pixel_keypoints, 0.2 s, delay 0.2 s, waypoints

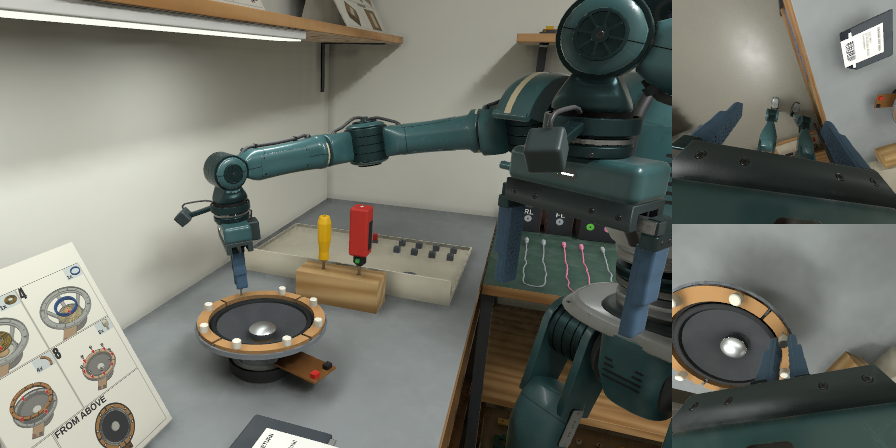R -178 104 973, 7 94 33, -33 -29 90, 13. L 197 59 451, -2 95 30, -55 -26 79, 110. Base. Camera 524, 2 -95 -30

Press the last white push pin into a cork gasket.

R396495501406588507404581496 B500500500
